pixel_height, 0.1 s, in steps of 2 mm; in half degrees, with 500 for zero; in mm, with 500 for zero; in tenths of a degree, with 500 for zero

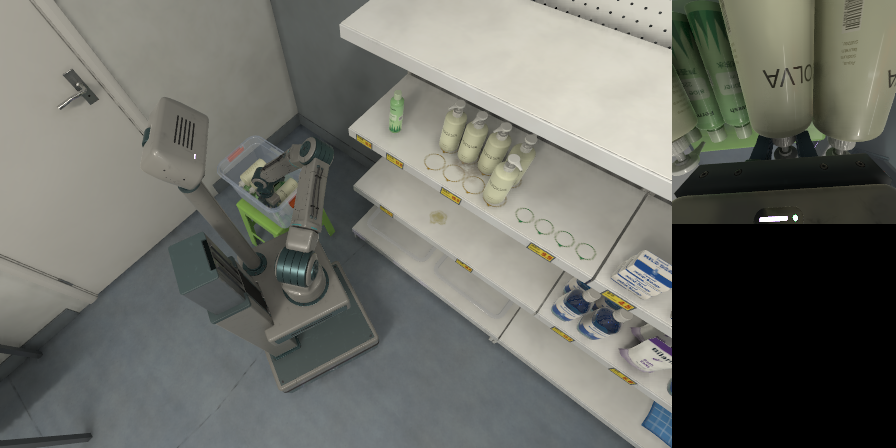R -424 1381 826, -5 100 -6, 77 0 -64, 28. Base. Camera 1890, -8 88 46, 100 9 0

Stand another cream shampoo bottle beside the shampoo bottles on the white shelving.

R272208253500500501473 B500500500
